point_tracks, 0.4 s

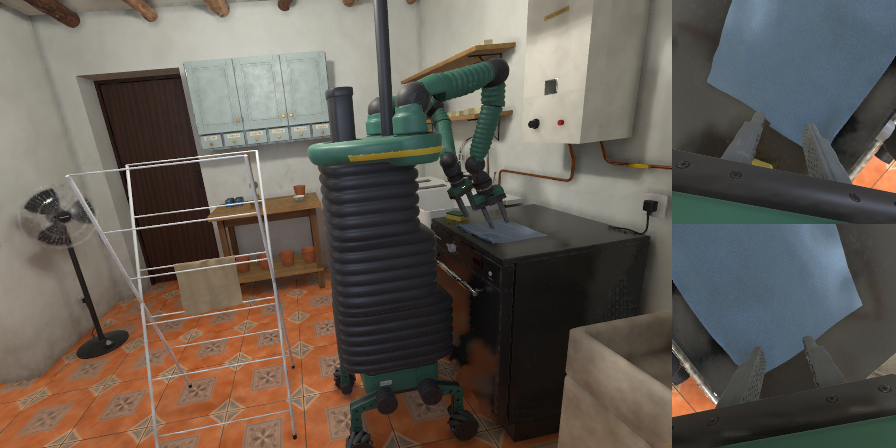R 648 -6 1299, 48 83 28, 87 -42 -25, 46. L 616 -59 1498, 48 83 30, -80 55 -24, 46. Base. Camera 1340, -10 -96 -27
0: (487.1, 195.7, 1.265)
1: (489.4, 224.9, 1.307)
2: (506.0, 217.9, 1.291)
10: (459.6, 187.7, 1.463)
11: (464.1, 214.0, 1.490)
12: (474.1, 206.2, 1.507)
base: (0.000, 0.000, 0.000)

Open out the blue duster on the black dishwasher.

0: (504.8, 194.6, 1.272)
1: (504.8, 222.1, 1.328)
2: (523.0, 219.0, 1.286)
10: (474.8, 186.7, 1.470)
11: (481.3, 213.0, 1.485)
12: (484.8, 205.9, 1.528)
